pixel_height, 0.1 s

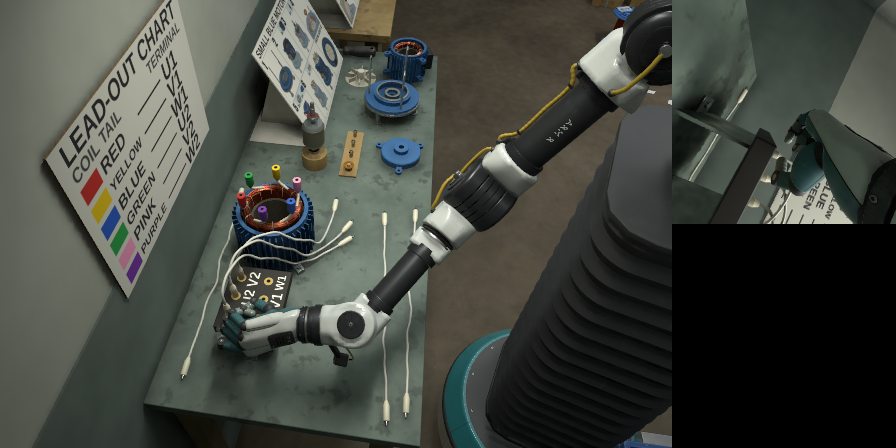R -184 782 454, -72 18 67, -68 -2 -73, 13, tips 17 27 106, 17 67 108, 7 43 74, -10 40 64, -21 39 60. Base. Camera 911, 0 77 64, 100 0 0

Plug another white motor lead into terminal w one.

R235312145500500500501t500499500i500500500m500500500r500500501l500500500 B500500500
